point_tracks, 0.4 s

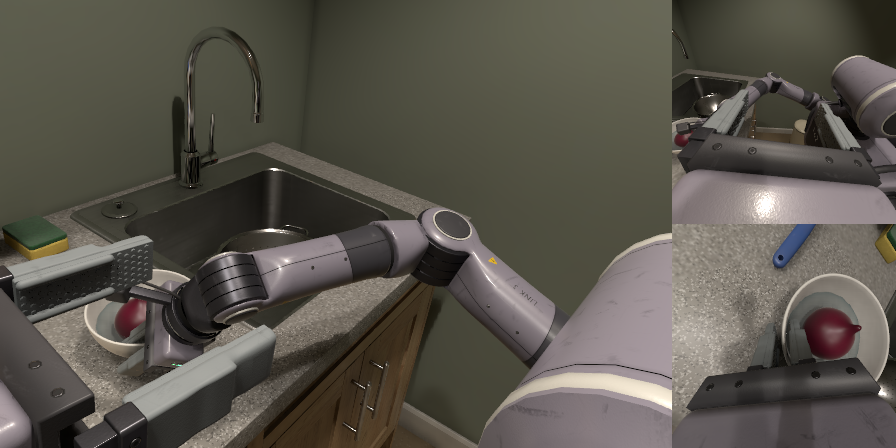R -257 168 631, -71 49 52, -16 -82 55, 20. L -82 45 269, 62 -24 74, 76 42 -50, 94. Camera 1428, 13 -87 -48
0: (184.3, 319.0, 0.570)
1: (131.4, 370.9, 0.621)
2: (133.2, 340.8, 0.642)
10: (-99.8, 428.3, 0.179)
11: (255.1, 365.0, 0.240)
12: (125.3, 258.4, 0.297)

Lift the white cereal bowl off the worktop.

0: (184.8, 308.0, 0.563)
1: (131.6, 353.8, 0.619)
2: (132.5, 338.6, 0.630)
10: (-100.4, 428.7, 0.179)
11: (254.8, 365.3, 0.240)
12: (125.0, 258.6, 0.297)
